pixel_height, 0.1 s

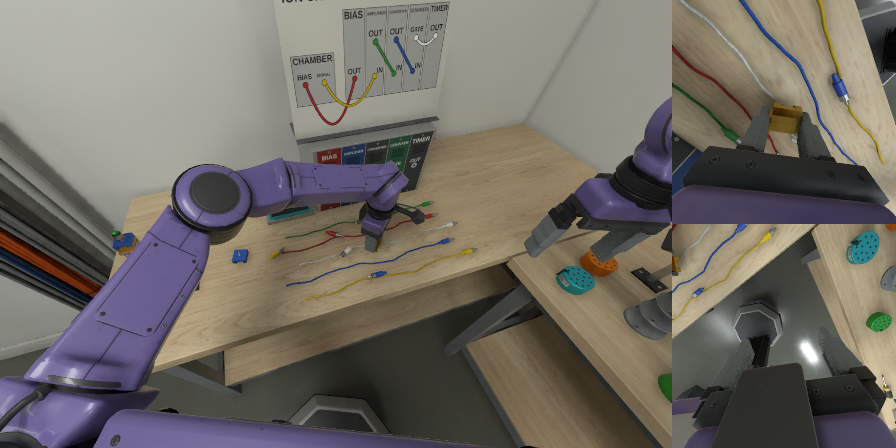R 367 333 227, 0 100 0, 100 0 -8, 94. L 103 563 408, 0 100 1, -49 0 -87, 40. Base. Camera 603, 0 77 64, 100 0 0

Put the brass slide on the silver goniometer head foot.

R567247270500500500500 L353239056499489500490 B500500500
